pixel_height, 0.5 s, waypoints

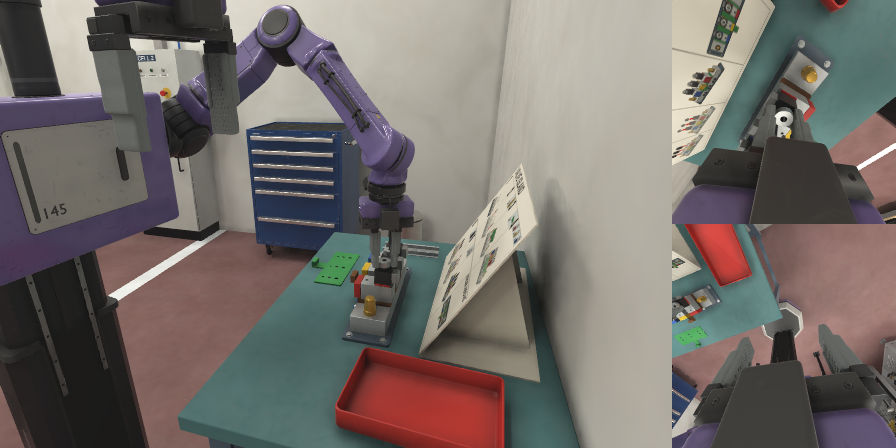R -137 44 369, 0 100 0, -47 0 -88, 94. L 87 340 709, -1 100 0, -100 -1 -7, 25. Base. Camera 468, -1 35 94, 100 2 0

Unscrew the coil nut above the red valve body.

R182127424500500500500 L384256132501358500494 B500500500
